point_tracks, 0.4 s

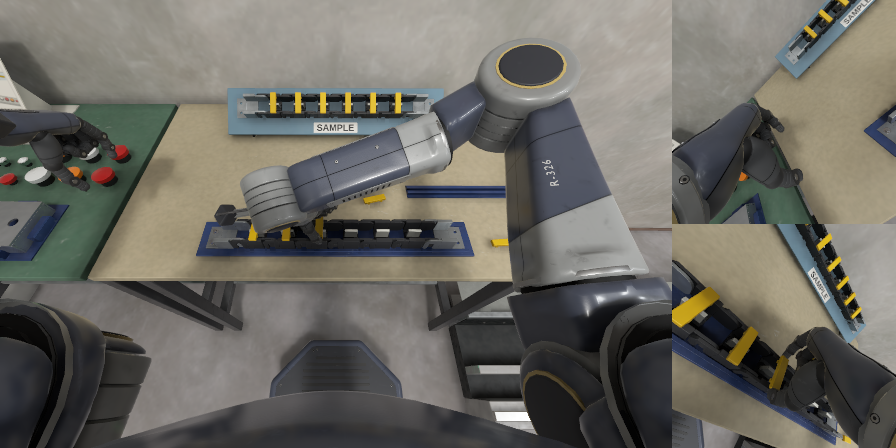R -37 4 540, 25 58 77, 0 -80 60, 33, tips 15 14 124, 15 79 125, 7 45 63, -10 43 56, -22 42 51. L -436 -103 462, -1 53 85, -17 84 -52, 43, tips 16 -7 124, 14 -87 125, 6 -44 74, -10 -40 66, -21 -39 59. Base. Head 0 58. Camera 1371, 0 -53 -85
0: (296.6, 185.5, 0.448)
1: (317.0, 235.2, 0.524)
2: (318.0, 215.1, 0.556)
3: (0.015, 0.014, 0.124)
4: (0.015, 0.079, 0.125)
5: (0.007, 0.045, 0.063)
6: (-0.010, 0.043, 0.056)
7: (-0.022, 0.042, 0.051)
10: (28.3, 105.7, 0.360)
11: (83.6, 179.3, 0.446)
12: (106.6, 154.3, 0.479)
13: (0.016, -0.007, 0.124)
14: (0.014, -0.087, 0.125)
15: (0.006, -0.044, 0.074)
16: (-0.010, -0.040, 0.066)
17: (-0.021, -0.039, 0.059)
base: (0.000, 0.000, 0.000)
head: (0.002, 1.013)

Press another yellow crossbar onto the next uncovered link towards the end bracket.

0: (296.9, 185.9, 0.452)
1: (316.9, 232.2, 0.533)
2: (317.7, 218.0, 0.556)
3: (0.016, 0.032, 0.122)
4: (0.017, 0.062, 0.123)
5: (0.007, 0.045, 0.062)
6: (-0.010, 0.044, 0.055)
7: (-0.021, 0.041, 0.052)
10: (28.5, 105.7, 0.361)
11: (83.7, 179.3, 0.446)
12: (106.8, 154.3, 0.479)
14: (0.015, -0.087, 0.125)
16: (-0.010, -0.040, 0.065)
head: (-0.001, 1.010)
